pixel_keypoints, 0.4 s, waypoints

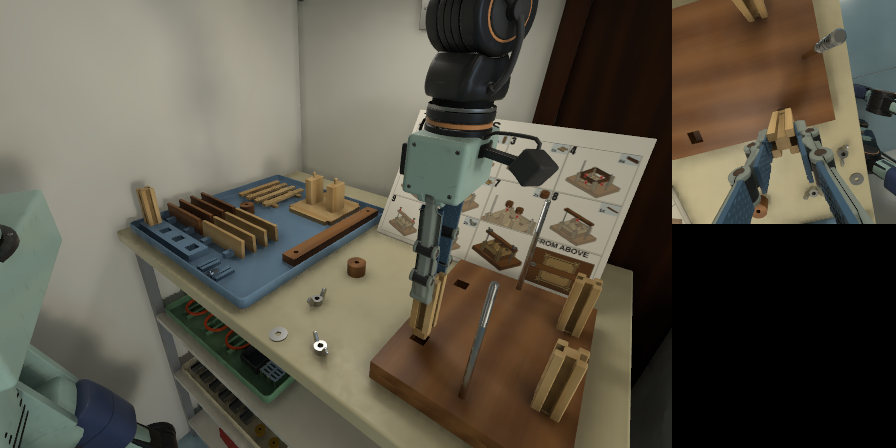R 117 68 415, -2 88 47, -63 35 -69, 27. Base. Camera 382, 2 -89 -46

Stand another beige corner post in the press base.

R608449501598573490586592512 B500500500
